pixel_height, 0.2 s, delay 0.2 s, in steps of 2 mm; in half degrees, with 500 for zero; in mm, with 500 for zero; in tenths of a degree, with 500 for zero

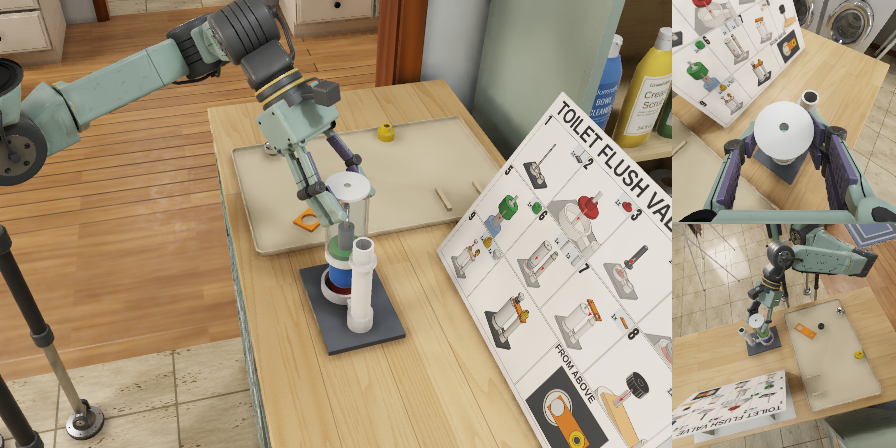R 17 527 643, 52 73 -44, -64 -1 -77, 57. Base. Camera 1565, 0 66 75, 100 -1 0

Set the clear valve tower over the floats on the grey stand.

R346208510500500500494 B500500500
